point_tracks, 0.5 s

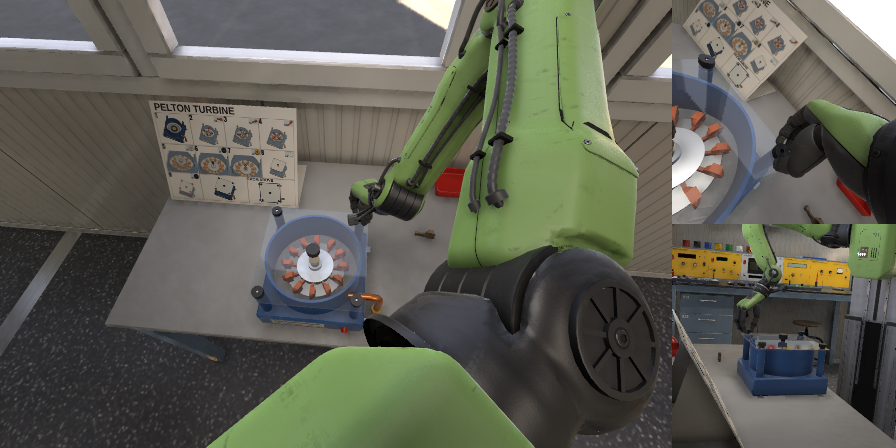R 62 -21 706, 0 54 84, -30 -81 51, 19, tips 14 29 124, 24 63 125, 6 62 125, -11 43 55. Base. Head -37 57. Camera 758, 0 -54 -84
0: (364.4, 182.2, 0.605)
1: (363.0, 220.6, 0.696)
2: (357.6, 208.2, 0.716)
3: (0.014, 0.029, 0.124)
4: (0.024, 0.063, 0.125)
5: (0.006, 0.062, 0.125)
6: (-0.011, 0.043, 0.055)
base: (0.000, 0.000, 0.000)
head: (-0.651, 1.001)

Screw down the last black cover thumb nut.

0: (363.9, 182.4, 0.606)
1: (364.2, 224.5, 0.691)
2: (355.8, 205.1, 0.722)
3: (0.015, 0.019, 0.124)
4: (0.024, 0.074, 0.125)
5: (0.006, 0.075, 0.125)
6: (-0.010, 0.041, 0.060)
